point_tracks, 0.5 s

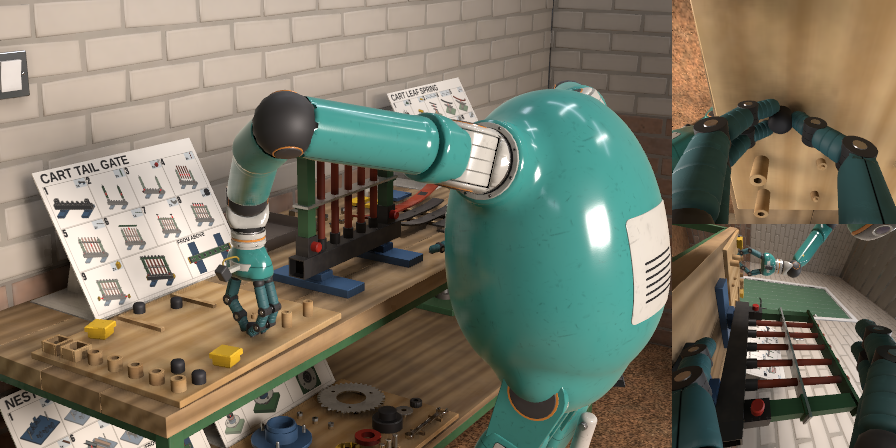R 234 -15 2076, -75 -3 -66, 28 -92 -28, 126, tips 0 -75 146, 12 74 147, -12 74 147. L -149 177 1704, 0 96 28, -81 -16 56, 11, tips 0 14 144, 12 -12 146, -12 -16 146. Base. Camera 1523, -1 -96 -28
0: (481.6, 217.8, 2.155)
1: (434.4, 247.4, 2.097)
2: (455.5, 184.3, 2.055)
3: (0.000, -0.075, 0.146)
4: (0.012, 0.074, 0.147)
5: (-0.012, 0.074, 0.147)
10: (248.0, 258.8, 1.671)
11: (243.1, 322.0, 1.713)
12: (256.7, 325.8, 1.695)
13: (0.000, 0.014, 0.144)
14: (0.012, -0.012, 0.146)
15: (-0.012, -0.016, 0.146)
base: (0.000, 0.000, 0.000)

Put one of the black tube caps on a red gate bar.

0: (481.7, 217.8, 2.155)
1: (434.4, 247.4, 2.097)
2: (455.5, 184.3, 2.055)
10: (248.8, 242.3, 1.665)
11: (246.3, 306.8, 1.704)
12: (255.1, 309.1, 1.693)
13: (0.000, -0.004, 0.136)
14: (0.012, 0.002, 0.140)
15: (-0.012, 0.000, 0.139)
